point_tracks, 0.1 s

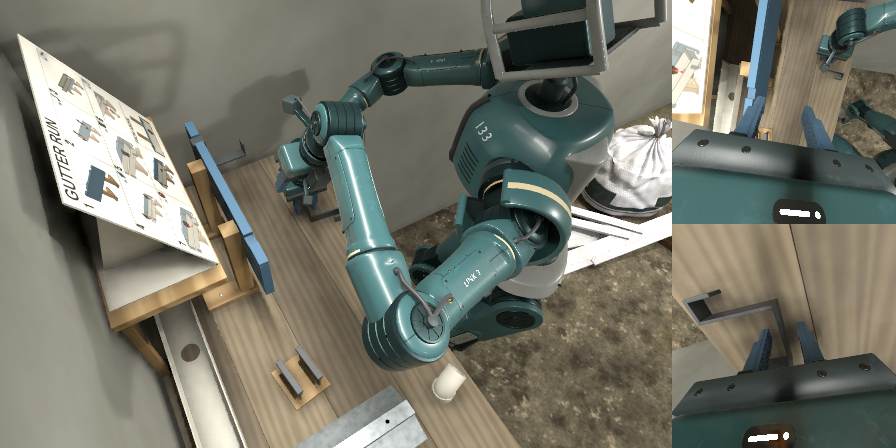R -83 -45 1310, 0 59 81, -92 31 -23, 36. L -71 -77 857, -35 31 88, 87 -24 43, 52. Base. Camera 1043, 0 -59 -80
0: (302.6, 177.4, 1.213)
1: (314.2, 203.5, 1.316)
2: (295.2, 209.6, 1.303)
10: (316.7, 150.6, 0.751)
11: (313.1, 176.6, 0.873)
12: (277.1, 184.6, 0.841)
base: (0.000, 0.000, 0.000)

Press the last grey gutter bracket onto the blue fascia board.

0: (302.7, 177.3, 1.213)
1: (314.3, 203.4, 1.316)
2: (295.2, 209.5, 1.303)
10: (316.8, 150.6, 0.751)
11: (313.2, 176.5, 0.873)
12: (277.2, 184.5, 0.841)
